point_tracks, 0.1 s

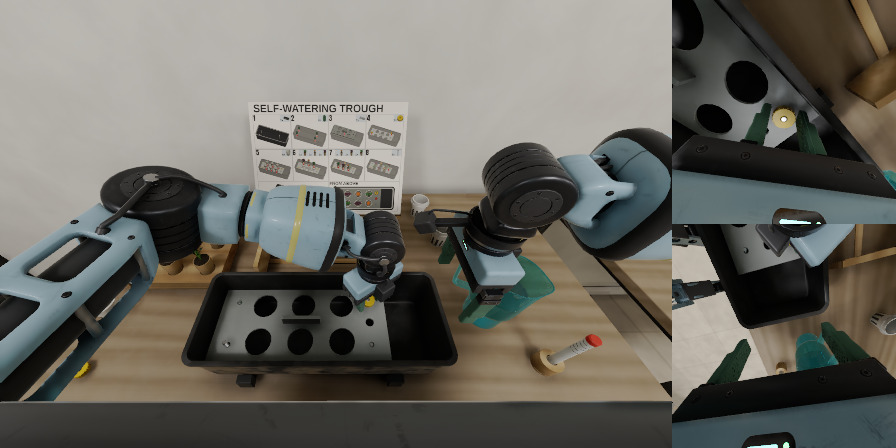R 203 103 413, 0 70 72, 0 -72 70, 99. L 71 170 543, 0 70 72, 83 -40 39, 36. Base. Head 0 46. Camera 1409, 0 -70 -72
0: (486.3, 237.6, 0.327)
1: (468.2, 318.8, 0.371)
2: (443.7, 255.3, 0.454)
10: (373.2, 268.8, 0.457)
11: (376.7, 292.8, 0.553)
12: (357.1, 305.8, 0.532)
base: (0.000, 0.000, 0.000)
head: (-0.001, 0.799)

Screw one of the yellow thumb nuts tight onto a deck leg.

0: (486.3, 237.6, 0.326)
1: (468.3, 318.8, 0.371)
2: (443.7, 255.2, 0.454)
10: (373.2, 269.2, 0.456)
11: (372.1, 289.6, 0.559)
12: (361.8, 310.1, 0.525)
